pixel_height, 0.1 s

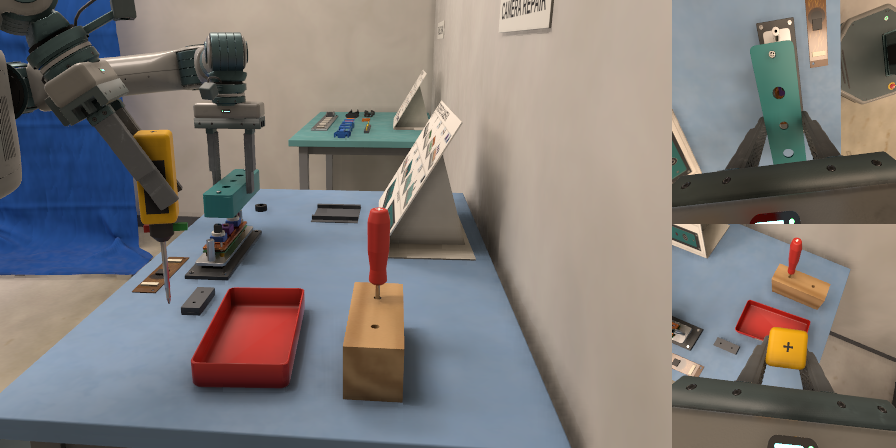R -205 170 687, 51 86 9, 16 0 -99, 42. L -207 273 1144, 0 100 0, -99 0 10, 56. Camera 402, 0 30 96, 100 0 0

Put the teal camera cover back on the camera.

R165189233500500500490 L224194121499500500490
